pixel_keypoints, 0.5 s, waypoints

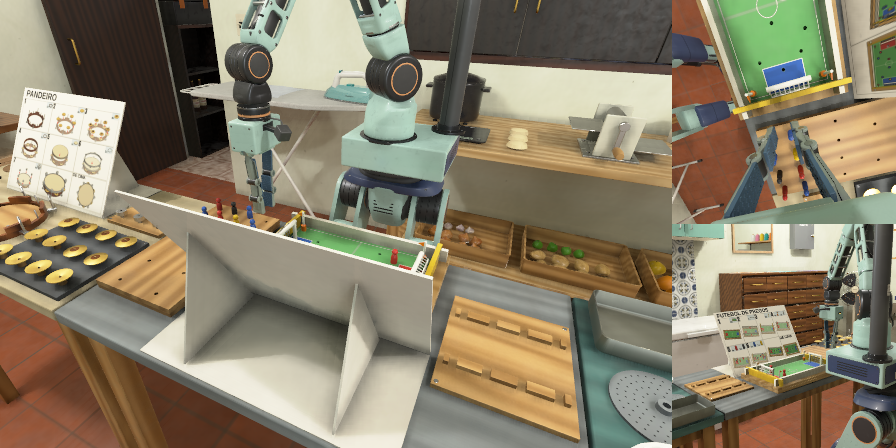R -160 -52 817, 0 87 50, -43 45 -78, 26. Base. Camera 1296, 1 -86 -50

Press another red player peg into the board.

R375383560390453555376464557 B500500500
